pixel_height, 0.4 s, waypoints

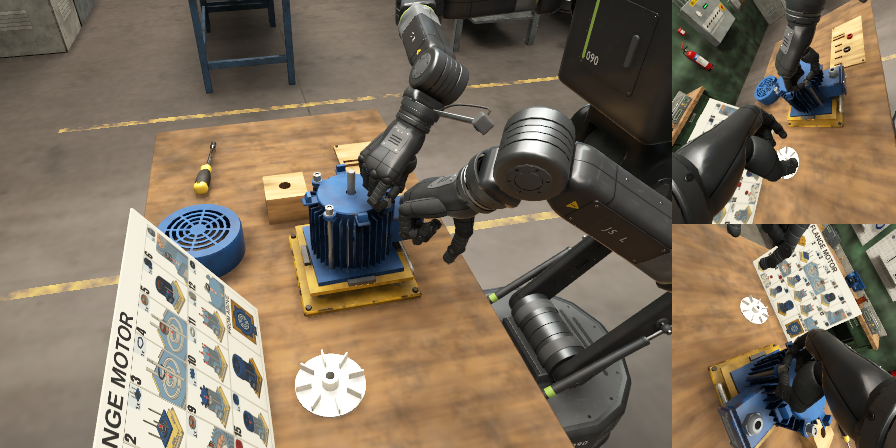R 77 520 679, -9 99 8, -68 0 -73, 2, tips 16 35 106, 18 59 109, 6 45 63, -10 43 56, -22 41 51. L 125 460 508, 0 100 0, 72 0 -69, 22, tips 15 -21 124, 15 -72 125, 6 -44 74, -10 -40 66, -21 -39 59. Base. Camera 702, -1 64 77, 100 1 0

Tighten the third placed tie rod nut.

R384201183500493500502t500498500i500502500m500499501r500500500l500500500 L432244243500500500499t500500500i500499500m500500500r500500500l500500500 B500500500
